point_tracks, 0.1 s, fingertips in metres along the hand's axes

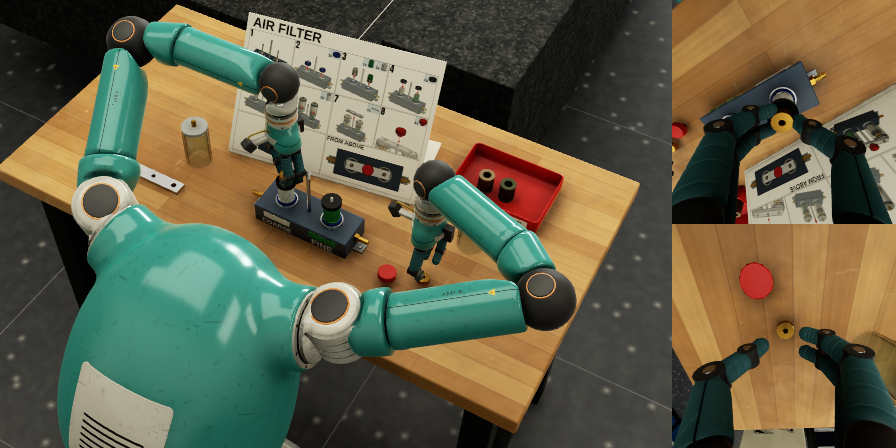R 168 77 1811, 0 64 77, 50 -67 55, 33, tips 0 -25 145, 12 25 147, -12 24 147. L -99 -98 1867, 0 64 77, -48 -67 56, 14, tips 0 16 144, 12 -15 146, -12 -15 146. Base. Camera 2337, 0 -64 -77
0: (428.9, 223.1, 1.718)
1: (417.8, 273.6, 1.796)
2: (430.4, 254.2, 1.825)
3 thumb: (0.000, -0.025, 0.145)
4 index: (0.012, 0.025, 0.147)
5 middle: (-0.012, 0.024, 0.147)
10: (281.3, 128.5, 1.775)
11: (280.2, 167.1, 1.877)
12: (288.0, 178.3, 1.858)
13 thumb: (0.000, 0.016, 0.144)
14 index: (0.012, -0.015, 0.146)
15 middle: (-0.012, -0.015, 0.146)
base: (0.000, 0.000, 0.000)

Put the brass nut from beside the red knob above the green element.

0: (428.8, 223.0, 1.718)
1: (417.8, 273.5, 1.796)
2: (430.2, 254.3, 1.825)
4 index: (0.012, 0.024, 0.146)
5 middle: (-0.012, 0.025, 0.146)
10: (281.8, 128.3, 1.775)
11: (283.9, 168.8, 1.874)
12: (285.3, 176.3, 1.861)
13 thumb: (0.000, -0.018, 0.122)
14 index: (0.012, 0.013, 0.131)
15 middle: (-0.012, 0.013, 0.131)
